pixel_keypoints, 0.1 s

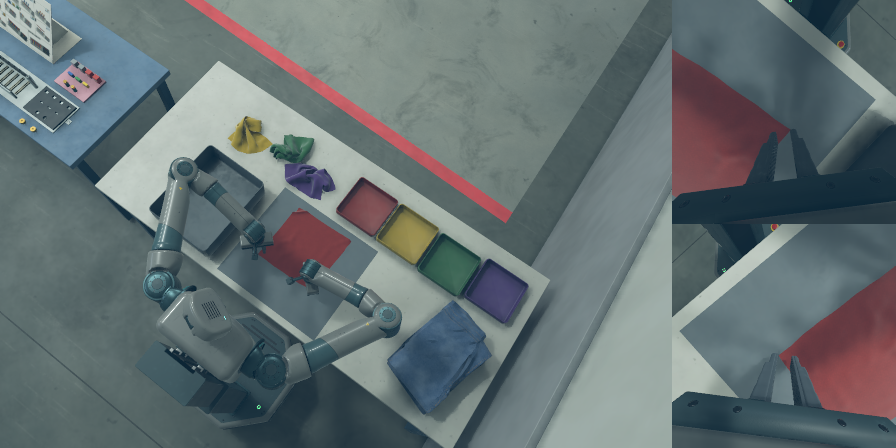R -107 262 2166, -5 34 94, -16 -93 33, 24. L -327 115 2208, -5 34 94, -98 14 -10, 24. Base. Camera 2976, 5 -34 -94

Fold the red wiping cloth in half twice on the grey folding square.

R474581501475599501473584501 L421526501 B500500500
